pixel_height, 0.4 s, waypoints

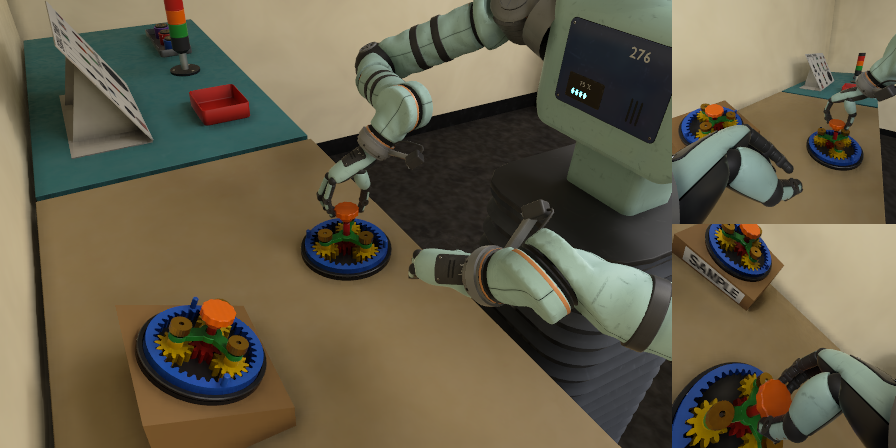R 16 527 756, 0 100 0, -98 0 -19, 36, tips 12 13 104, 18 62 105, 3 61 105. L 130 461 521, 11 73 67, 99 0 -17, 3, tips 12 -28 104, 13 -51 106, 5 -37 62. Base. Camera 620, 0 60 80, 100 0 0

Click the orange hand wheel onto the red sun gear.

R346210086500500500485t501514498i500490498m500496499 L433269159500500500501t500500500i500500500m500500500 B500500500
